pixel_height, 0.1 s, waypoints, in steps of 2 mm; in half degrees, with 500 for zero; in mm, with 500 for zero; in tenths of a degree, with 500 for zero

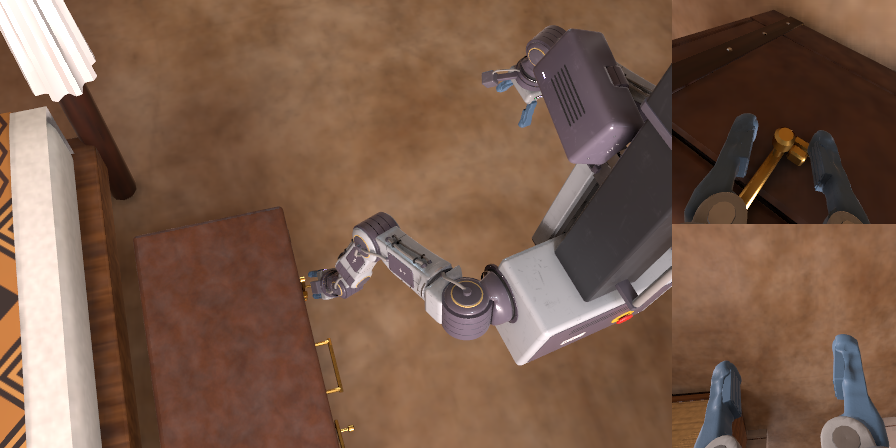R 365 1186 840, -11 99 4, -43 -8 90, 72. L -32 1794 691, -44 85 30, 22 42 -88, 41. Base. Camera 2131, 1 90 44, 100 -1 0

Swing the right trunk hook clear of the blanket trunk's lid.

R513103472 L314284166500499500500 B500500500
